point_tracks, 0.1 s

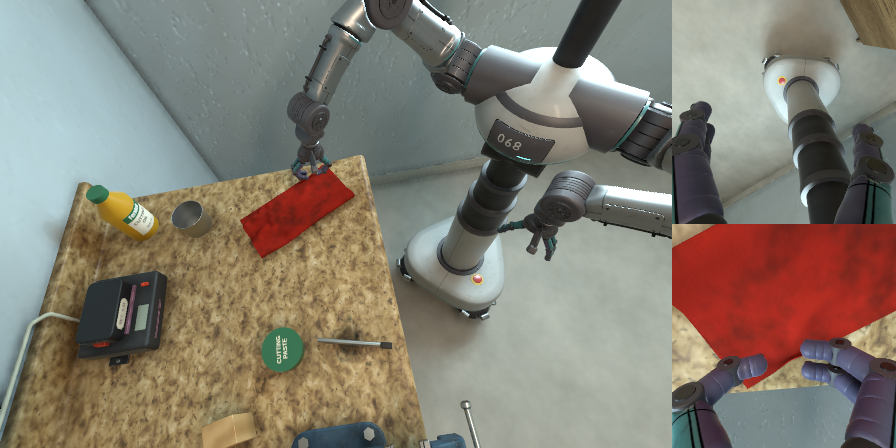R -56 -111 756, -2 56 83, -97 20 -16, 19, tips 0 -15 84, 8 15 85, -8 15 85. L 386 36 666, 12 46 88, -79 -49 37, 83, tips 0 50 96, 8 -49 97, -8 -49 97. Camera 1569, -12 -46 -88
0: (308.7, 134.1, 0.657)
1: (319.1, 173.6, 0.759)
2: (302.8, 176.5, 0.753)
3: (0.000, -0.015, 0.084)
4: (0.008, 0.015, 0.085)
5: (-0.008, 0.015, 0.085)
10: (551.2, 211.7, 0.561)
11: (499.5, 228.2, 0.685)
12: (550.3, 254.1, 0.647)
13: (0.000, 0.050, 0.096)
14: (0.008, -0.049, 0.097)
15: (-0.008, -0.049, 0.097)

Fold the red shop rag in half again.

0: (319.1, 134.8, 0.670)
1: (332.5, 168.8, 0.776)
2: (318.0, 175.5, 0.770)
3: (0.000, -0.015, 0.083)
10: (551.1, 211.7, 0.561)
11: (499.4, 228.2, 0.685)
12: (550.2, 254.1, 0.647)
